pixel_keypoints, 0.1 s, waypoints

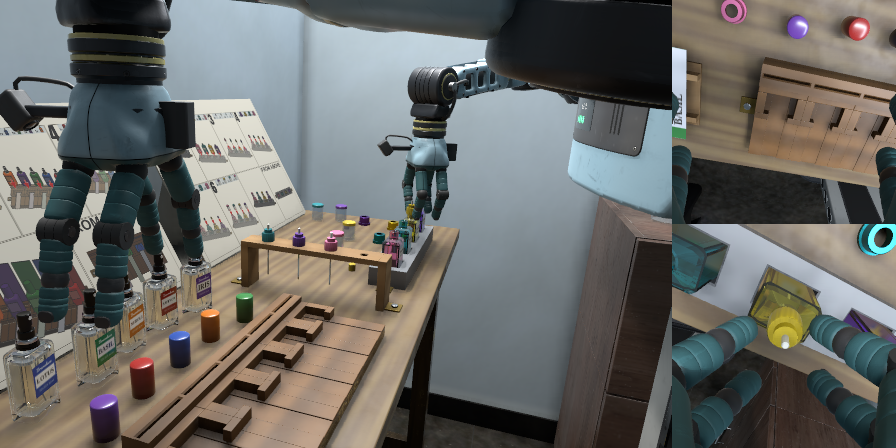R 161 -28 923, -4 96 27, -14 -27 95, 28, tips 18 -22 131, 19 22 131, -19 22 131, -19 -22 131. L -151 33 372, -4 96 27, 13 -26 96, 112, tips 19 66 131, 19 -66 131, -19 -66 131, -19 66 131. Base. Camera 301, 4 -96 -27

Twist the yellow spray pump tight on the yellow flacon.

R585379513590477523571472501i500500500m500500500r500501500 L287318500338525500246617500 B500499500
